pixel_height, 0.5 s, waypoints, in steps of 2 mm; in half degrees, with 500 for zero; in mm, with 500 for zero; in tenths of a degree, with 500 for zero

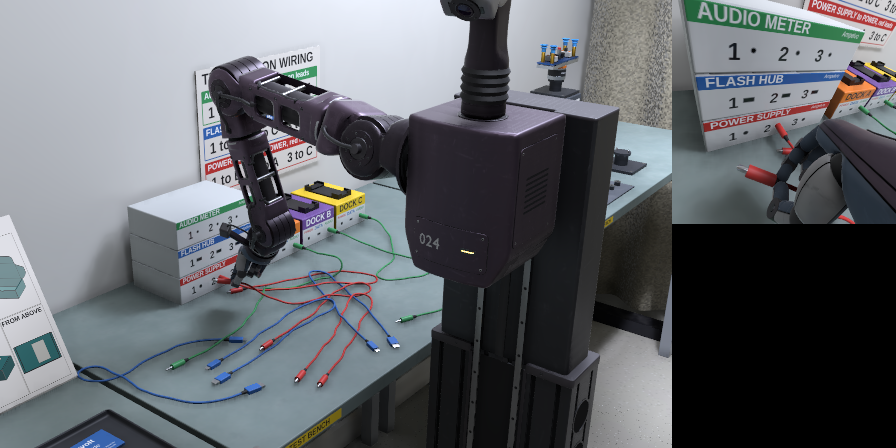R -198 733 1524, -43 90 -5, -3 5 100, 0, tips 13 29 91, 16 41 91, 5 38 53, -9 36 47, -19 35 42. Base. Camera 1642, 0 37 93, 100 -1 0

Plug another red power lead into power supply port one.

R234282456496542498500t502512494i502490493m500500500r500500500l500500500 B500500500
